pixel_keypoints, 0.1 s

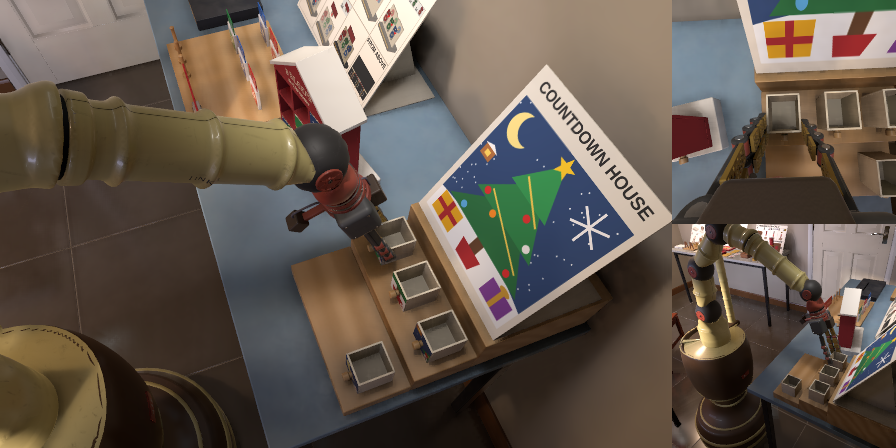R 73 22 855, 35 37 86, 35 80 -48, 51. Base. Camera 1639, 0 -51 -86

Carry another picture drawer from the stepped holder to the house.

R512465489529486488543531493
